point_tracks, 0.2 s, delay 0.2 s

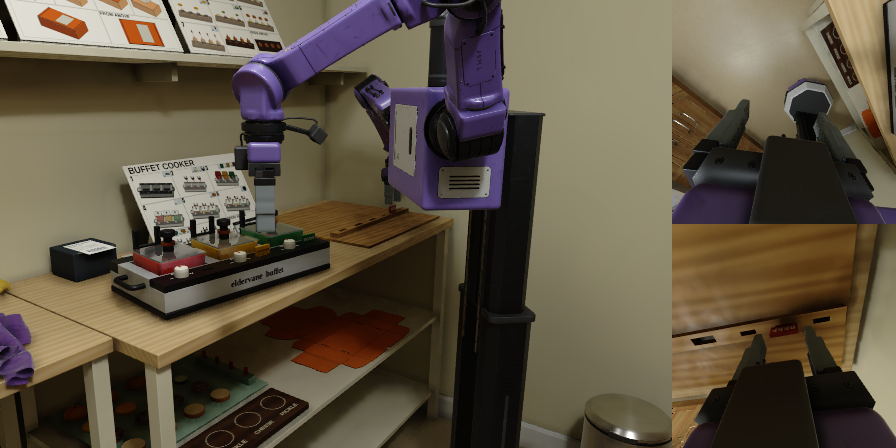R 215 -92 2075, -1 97 23, 57 -19 80, 57. L -114 -12 898, -1 97 24, -12 -24 96, 94. Base. Camera 472, 1 -97 -24
0: (393.2, 166.9, 2.047)
1: (387.0, 200.2, 2.044)
2: (396.9, 197.1, 2.106)
10: (263.1, 141.4, 0.869)
11: (264.7, 208.2, 0.953)
12: (264.7, 223.9, 0.843)
base: (0.000, 0.000, 0.000)

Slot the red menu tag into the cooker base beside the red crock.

0: (392.6, 172.4, 2.049)
1: (386.6, 205.7, 2.048)
2: (396.6, 202.3, 2.109)
10: (263.0, 141.4, 0.869)
11: (264.6, 208.3, 0.953)
12: (264.6, 223.9, 0.843)
